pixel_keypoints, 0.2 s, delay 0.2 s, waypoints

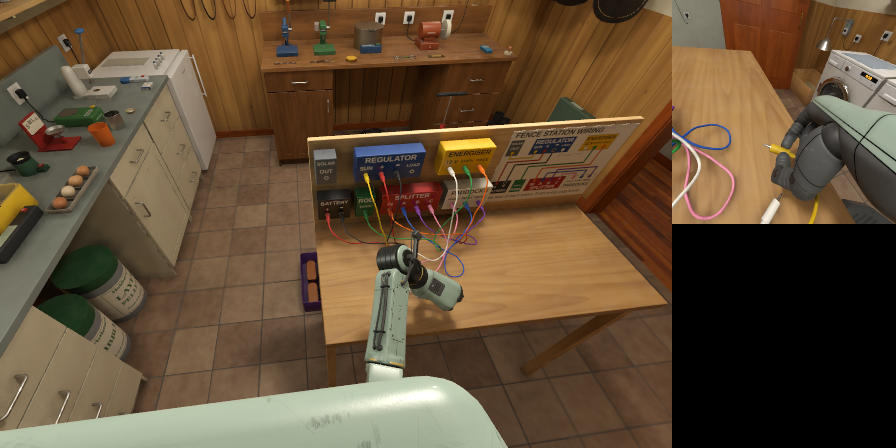R 306 200 878, 23 36 90, 84 40 -37, 0, tips 23 41 128, 25 67 131, 8 54 78, -14 51 70. Base. Head 83 48. Camera 847, 0 -67 -74

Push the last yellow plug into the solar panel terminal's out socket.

R603585470593594474598595480t500504498i501497498m500500500r500501499 B499500500
